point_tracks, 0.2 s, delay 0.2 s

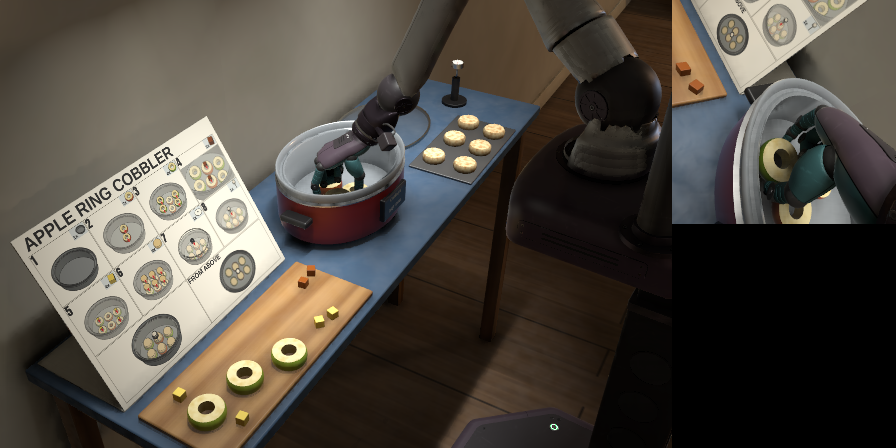R 2 -51 1445, 2 81 59, -100 3 -1, 35, tips 15 11 124, 15 77 125, 6 45 63, -10 42 56, -22 41 51. Base. Camera 890, -2 -81 -59
0: (334.7, 142.1, 1.374)
1: (350.0, 195.9, 1.446)
2: (321.6, 196.8, 1.445)
3: (0.015, 0.011, 0.124)
4: (0.015, 0.077, 0.125)
5: (0.006, 0.045, 0.063)
6: (-0.010, 0.042, 0.056)
7: (-0.022, 0.041, 0.051)
base: (0.000, 0.000, 0.000)

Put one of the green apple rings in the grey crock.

0: (335.8, 147.3, 1.383)
1: (347.1, 200.7, 1.454)
2: (326.5, 201.4, 1.454)
3: (0.015, 0.024, 0.123)
4: (0.016, 0.066, 0.123)
5: (0.006, 0.044, 0.063)
7: (-0.021, 0.041, 0.052)
